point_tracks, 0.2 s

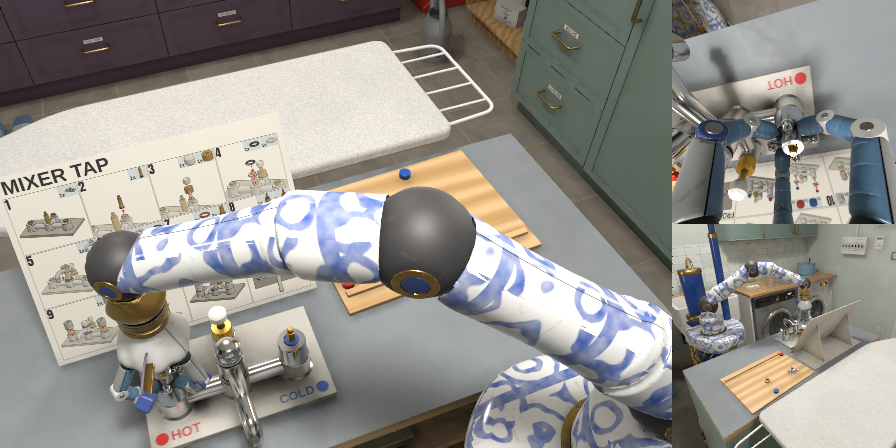R -224 213 853, 1 67 74, -92 -28 27, 29, tips 0 -17 132, 23 11 132, -23 11 132. Base. Camera 853, -3 -68 -73
0: (149.9, 331.6, 0.764)
1: (186.0, 386.0, 0.847)
2: (155.0, 373.5, 0.860)
3: (0.000, -0.017, 0.132)
4: (0.023, 0.011, 0.132)
5: (-0.023, 0.011, 0.132)
base: (0.000, 0.000, 0.000)

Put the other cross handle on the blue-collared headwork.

0: (149.9, 331.7, 0.764)
1: (188.8, 387.2, 0.845)
2: (152.1, 372.4, 0.861)
3: (0.000, -0.025, 0.133)
4: (0.024, 0.014, 0.133)
5: (-0.024, 0.014, 0.133)
